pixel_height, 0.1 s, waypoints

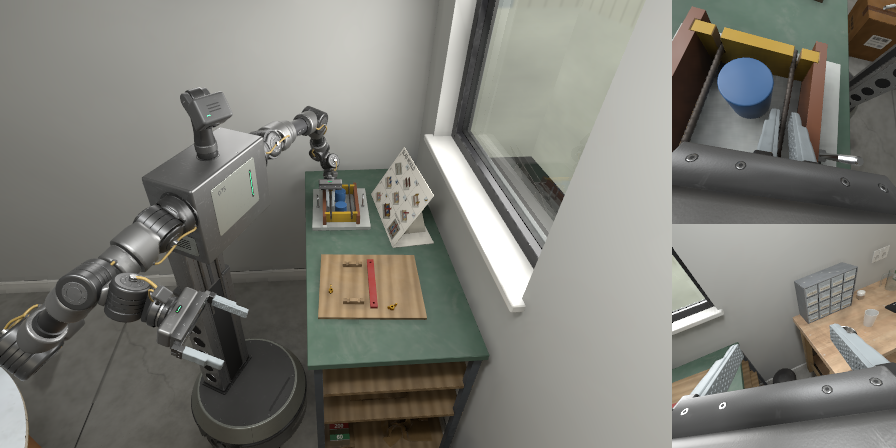R -204 673 497, 93 31 -20, -21 1 -98, 110. L -23 1174 1631, 2 73 -68, -100 0 -3, 13. Base. Camera 1229, 0 62 78, 100 0 0

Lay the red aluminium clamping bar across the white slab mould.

R229335557 L330196100499501500499 B500500500
